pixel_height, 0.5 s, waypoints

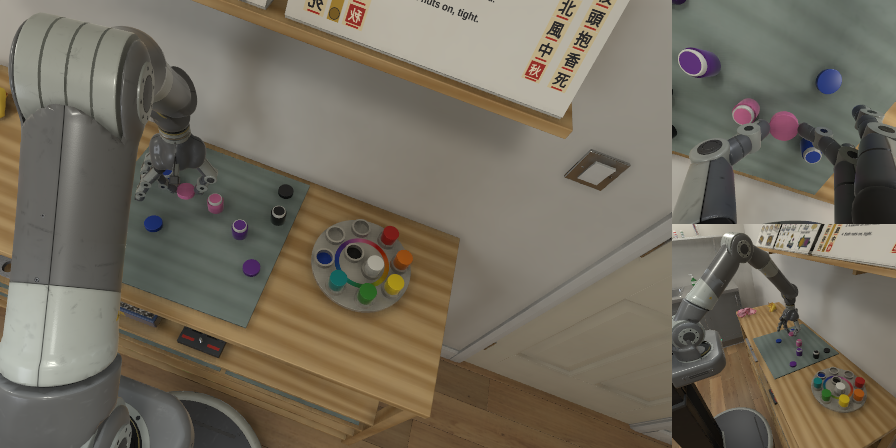R -208 834 614, 0 100 0, -100 0 -8, 37, tips 0 -31 176, 30 97 176, 0 29 178, -30 96 176. Base. Camera 926, 16 82 54, 98 -19 0

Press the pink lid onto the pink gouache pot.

R210188089500495499485t500506499i500500500m500491498r500500500 B500500500
